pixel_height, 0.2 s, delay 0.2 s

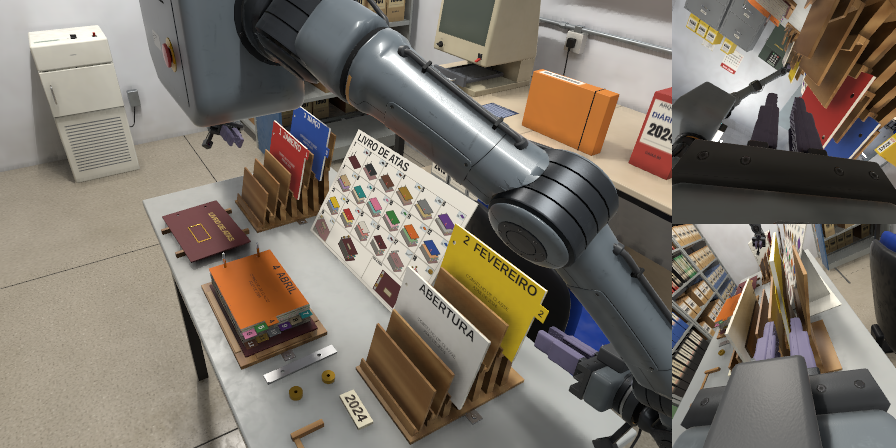R 330 574 522, -50 14 85, 86 21 47, 17. L -290 605 1307, 47 11 -87, 77 43 47, 17. Base. Camera 773, 0 57 82, 100 0 0

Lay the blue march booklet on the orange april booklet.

R549339199 L274125195511504484500 B500500500
